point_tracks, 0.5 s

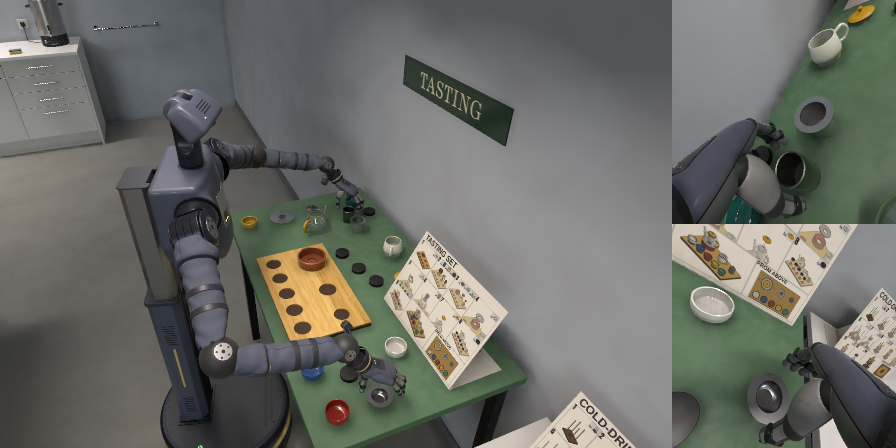R 125 461 1322, 0 83 56, 99 -7 10, 86, tips 15 -4 124, 21 97 126, 4 97 125, -12 98 122, -28 98 106. L 56 -73 2089, 0 83 56, -97 -13 19, 73, tips 15 -3 124, 24 -90 126, 6 -92 125, -10 -40 66, -22 -39 59. Base. Camera 1186, 0 -83 -56
0: (381.4, 357.9, 1.254)
1: (360.6, 388.1, 1.317)
2: (397.5, 384.1, 1.327)
3: (0.015, -0.004, 0.124)
4: (0.021, 0.097, 0.126)
5: (0.004, 0.097, 0.125)
6: (-0.012, 0.098, 0.122)
7: (-0.028, 0.098, 0.106)
10: (348.0, 183.2, 2.022)
11: (337.4, 205.4, 2.098)
12: (357.8, 208.0, 2.080)
13: (0.015, -0.003, 0.124)
14: (0.024, -0.090, 0.126)
15: (0.006, -0.092, 0.125)
16: (-0.010, -0.040, 0.066)
17: (-0.022, -0.039, 0.059)
base: (0.000, 0.000, 0.000)

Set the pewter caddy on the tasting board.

4: (0.021, 0.097, 0.125)
5: (0.004, 0.098, 0.125)
6: (-0.012, 0.097, 0.122)
10: (348.0, 187.7, 2.034)
11: (337.8, 209.6, 2.110)
12: (357.4, 212.1, 2.093)
13: (0.015, -0.005, 0.124)
14: (0.024, -0.089, 0.126)
15: (0.006, -0.089, 0.125)
17: (-0.021, -0.039, 0.059)
